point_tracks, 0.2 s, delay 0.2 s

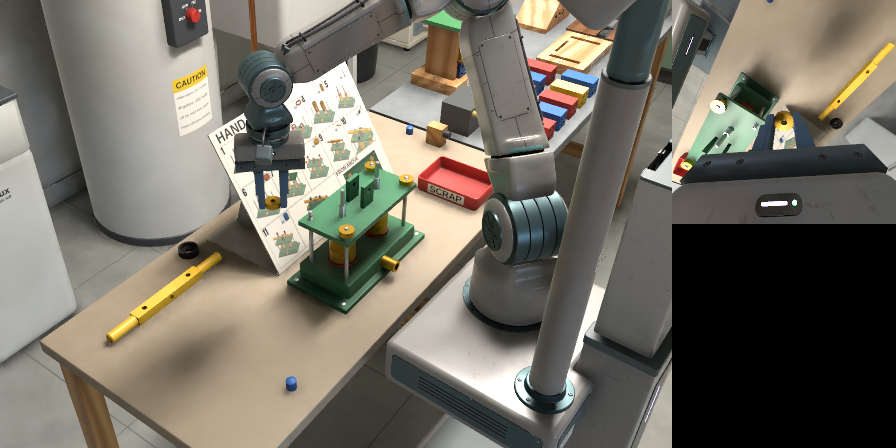R -107 -41 1257, 0 79 61, -100 5 -7, 25. Base. Camera 965, 0 -79 -61
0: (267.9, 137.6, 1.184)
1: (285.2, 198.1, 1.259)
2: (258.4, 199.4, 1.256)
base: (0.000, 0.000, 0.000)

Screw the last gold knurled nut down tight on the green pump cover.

0: (298.0, 126.1, 1.214)
1: (311.0, 184.0, 1.293)
2: (290.3, 189.0, 1.281)
